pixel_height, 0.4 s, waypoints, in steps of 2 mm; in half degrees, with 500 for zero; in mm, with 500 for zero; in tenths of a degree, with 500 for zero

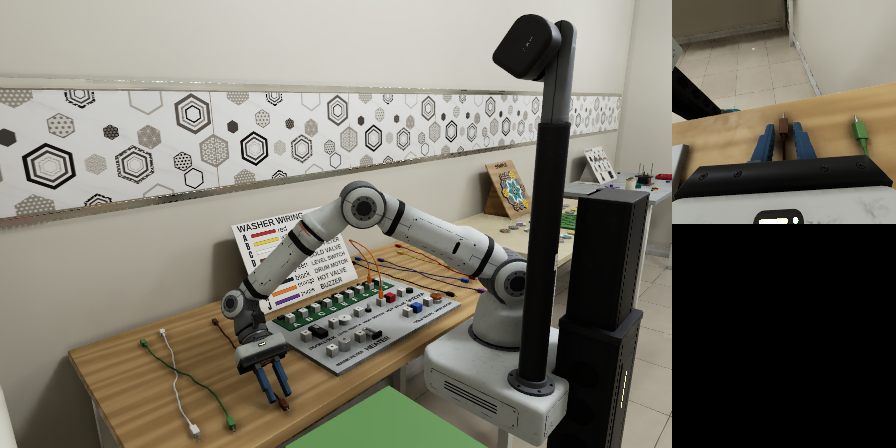R -140 570 791, 45 64 -63, -81 0 -58, 26. Base. Camera 1415, -1 25 97, 100 3 0

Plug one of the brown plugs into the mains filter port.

R280399417500501500500 B500500500
